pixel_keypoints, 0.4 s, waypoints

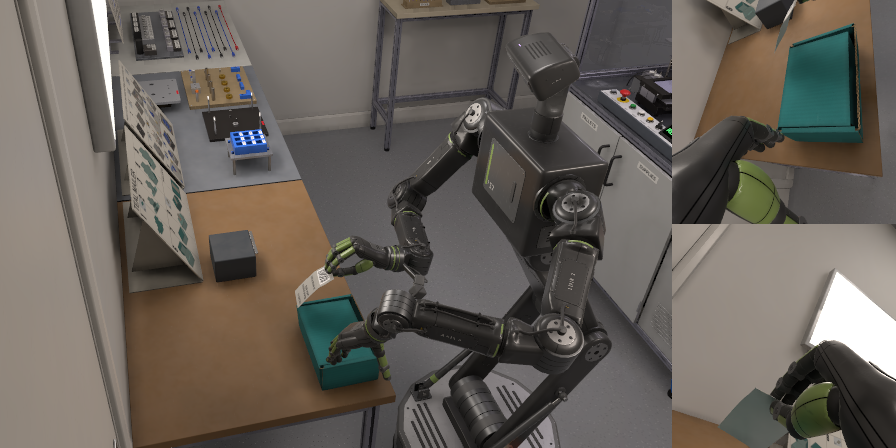R -11 109 1681, -88 47 2, -41 -75 -52, 0, tips 16 39 123, 21 51 124, 5 50 125, -12 50 121, -28 49 110. L 58 295 1497, 9 86 51, 78 26 -57, 96, tips 15 12 123, 21 -104 125, 4 -106 125, -12 -107 122, -28 -104 102. Base. Camera 1278, 4 -80 -60

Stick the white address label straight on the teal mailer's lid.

R551557478507600476504591476t500509497i499493497m500495497r499501500l500501500 L522641501548722502506693499t500500500i500499500m500501500l500500500 B500500500
